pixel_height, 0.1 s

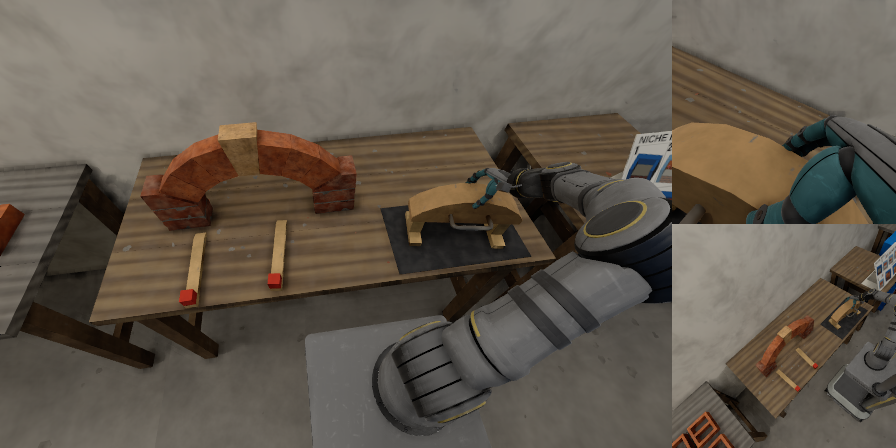R 360 592 510, -38 93 4, 4 -2 100, 62, tips 12 4 105, 17 78 106, 3 78 106. Base. Head -8 55. Camera 772, 0 82 57, 100 0 0

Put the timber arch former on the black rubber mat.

R472194176500500500485t502519499i501489500m500493499 B500500500
